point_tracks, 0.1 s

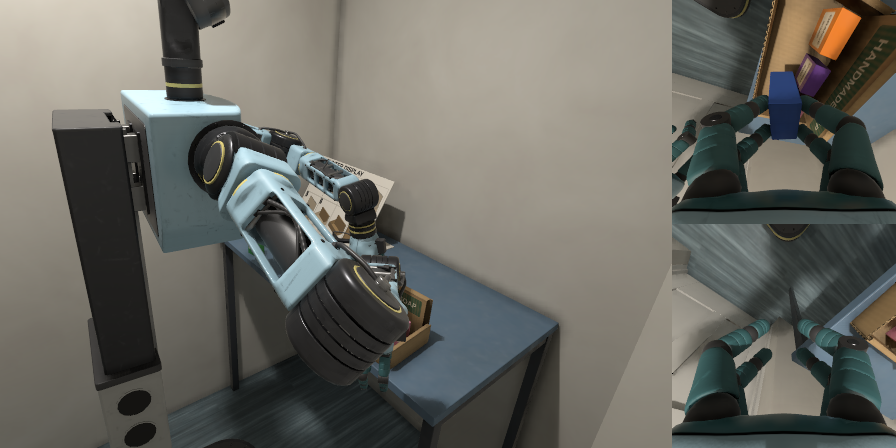R 76 291 767, 1 93 37, 21 -37 91, 28, tips 19 -22 131, 19 22 131, -19 22 131, -19 -22 131. L 81 144 937, 15 92 37, 47 -39 79, 25, tips 19 20 130, 19 -21 131, -19 -20 130, -19 21 131. Base. Camera 1457, 6 -92 -39
0: (376.2, 322.3, 0.722)
1: (372.8, 383.5, 0.745)
2: (375.7, 365.8, 0.789)
3: (0.019, -0.022, 0.131)
4: (0.019, 0.022, 0.131)
5: (-0.019, 0.022, 0.131)
6: (-0.019, -0.022, 0.131)
10: (363.0, 238.2, 0.893)
11: (373.0, 279.5, 0.955)
12: (365.4, 289.3, 0.919)
13: (0.019, 0.020, 0.130)
14: (0.019, -0.021, 0.131)
15: (-0.019, -0.020, 0.130)
16: (-0.019, 0.021, 0.131)
base: (0.000, 0.000, 0.000)

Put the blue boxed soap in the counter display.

0: (376.1, 322.2, 0.723)
1: (372.8, 383.3, 0.746)
2: (375.7, 365.8, 0.789)
3: (0.019, -0.022, 0.132)
4: (0.019, 0.022, 0.132)
5: (-0.019, 0.022, 0.132)
6: (-0.019, -0.021, 0.131)
10: (377.4, 250.2, 0.875)
11: (387.3, 295.4, 0.922)
12: (379.5, 301.3, 0.902)
13: (0.019, 0.011, 0.128)
14: (0.019, -0.004, 0.125)
15: (-0.019, -0.003, 0.125)
16: (-0.019, 0.004, 0.125)
